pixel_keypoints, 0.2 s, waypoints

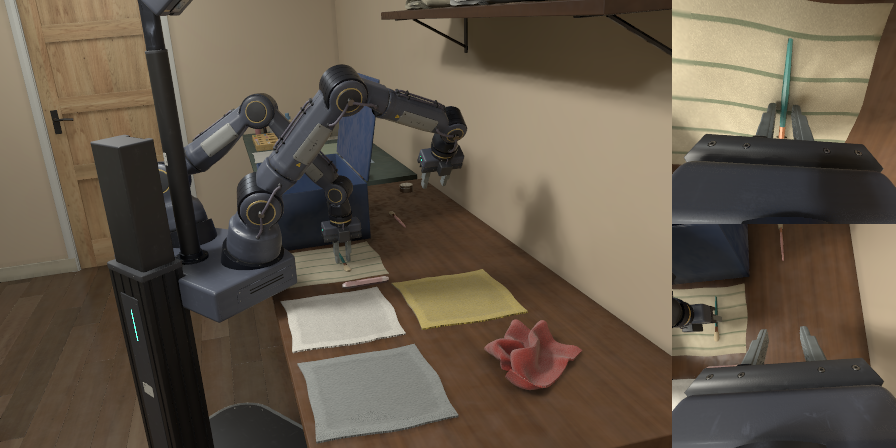R 273 -117 1662, -5 59 81, 98 -14 17, 45. L 20 101 1795, 5 89 46, 98 -15 16, 22. Base. Camera 711, -8 -94 -33

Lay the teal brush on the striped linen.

R605392502 L504494500 B500500500
